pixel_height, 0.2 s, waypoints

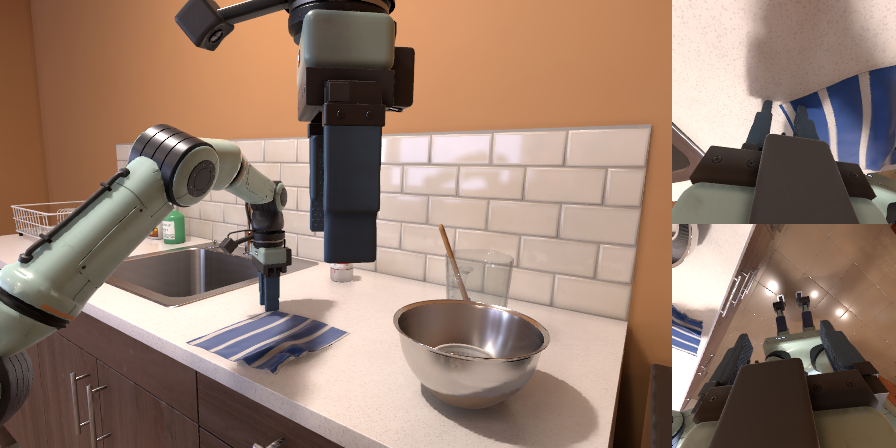R 1 44 277, 0 100 0, 14 0 -99, 94. L -139 296 840, 0 100 0, 42 0 -91, 32. Camera 317, 0 15 99, 100 -1 0

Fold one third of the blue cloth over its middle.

R336225273 L269306010501500499477
